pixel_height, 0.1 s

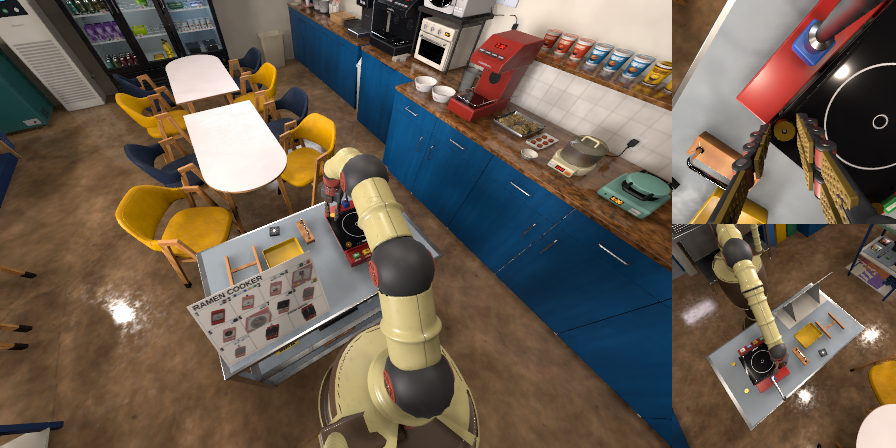R -14 910 743, 0 100 0, 93 0 -36, 33. Base. Head -19 53. Camera 1013, 0 80 60, 100 0 0

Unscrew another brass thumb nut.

R332213103500559500510 B500500500
